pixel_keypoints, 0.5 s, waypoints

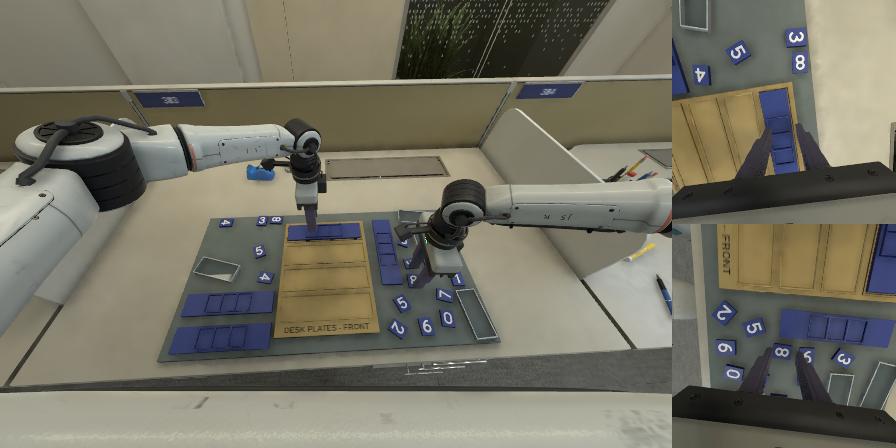R 203 126 565, 0 62 79, 2 -79 62, 43. L -67 -10 646, 0 61 79, -4 -79 61, 44. Base. Head 0 52. Camera 573, 0 -61 -79

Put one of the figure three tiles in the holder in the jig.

R595536500 L413437555427471545423495547 B500500500
